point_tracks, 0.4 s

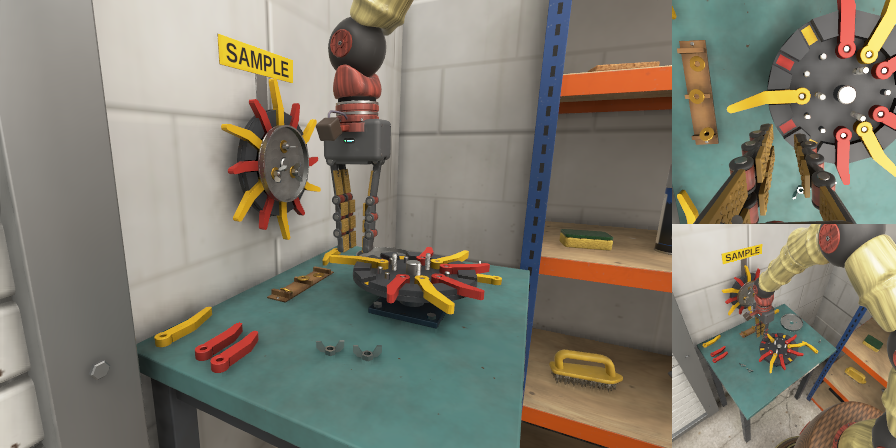R 34 22 571, 1 98 21, 88 9 -47, 23. Base. Camera 260, 0 -98 -21
0: (356.1, 160.2, 0.545)
1: (344.2, 235.6, 0.581)
2: (368.7, 238.5, 0.561)
base: (0.000, 0.000, 0.000)

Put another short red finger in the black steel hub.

0: (288.6, 168.3, 0.491)
1: (279.3, 251.1, 0.525)
2: (303.8, 255.1, 0.505)
